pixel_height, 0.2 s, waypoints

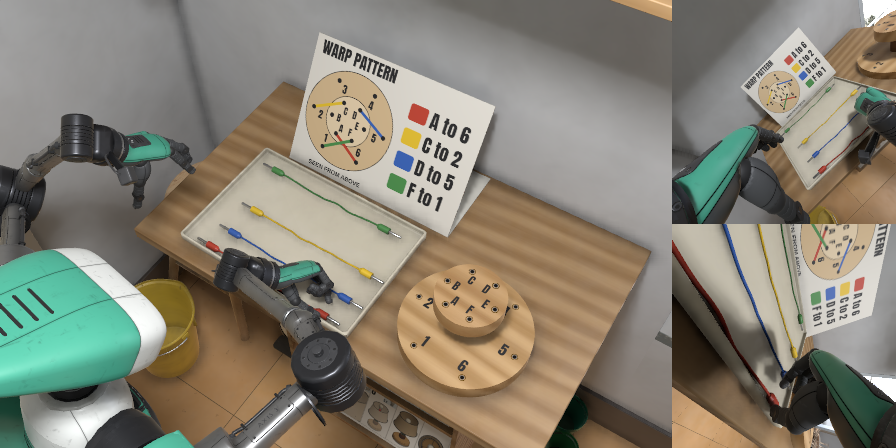R -91 1326 781, 52 76 -38, 59 0 81, 15, tips 14 24 124, 15 65 125, 6 43 74, -10 40 66, -21 39 59. L -366 1081 898, 0 100 0, -72 0 -69, 96, tips 15 12 123, 21 -106 124, 4 -106 125, -13 -107 122, -28 -104 102. Base. Camera 1356, -4 80 59, 100 5 0

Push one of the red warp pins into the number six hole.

R322302030500500500487t502505500i499501500m500500500r500500500l500500500 L163184275
